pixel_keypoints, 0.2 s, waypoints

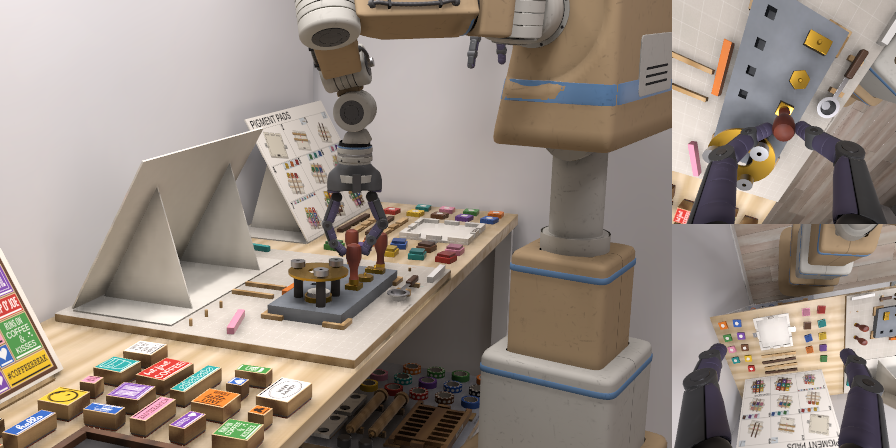R 316 -344 2045, -1 97 23, -56 19 -81, 126, tips 0 -74 146, 0 74 147. L 31 40 1679, -1 97 23, 100 -2 9, 23, tips 0 20 146, 0 -20 147. Base. Camera 540, 1 -97 -23

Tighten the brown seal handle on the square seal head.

R651166500 L517431499531531503503534496t500504500i500496500 B500500500
